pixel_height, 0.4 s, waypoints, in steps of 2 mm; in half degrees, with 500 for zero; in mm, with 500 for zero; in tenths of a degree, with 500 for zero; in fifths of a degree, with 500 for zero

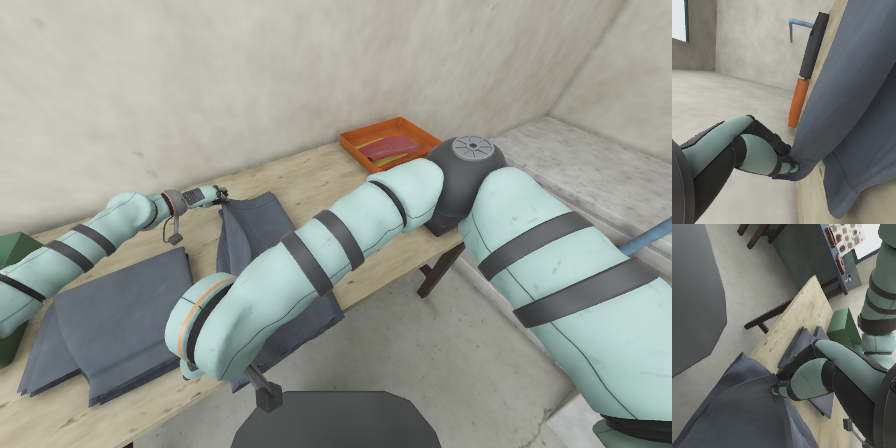R -167 405 73, 10 95 30, -92 20 -33, 0, tips 11 34 105, 17 43 105, 5 42 107. L -320 449 469, 13 76 64, -81 45 -37, 0, tips 13 -32 106, 19 -43 106, 3 -40 107. Base. Head 0 40. Camera 1323, 0 77 64, 100 0 0

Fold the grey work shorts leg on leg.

R227362441501500499501t504525488i499485493m499488493 L223202431501501498500t501483494i498509497m501507496
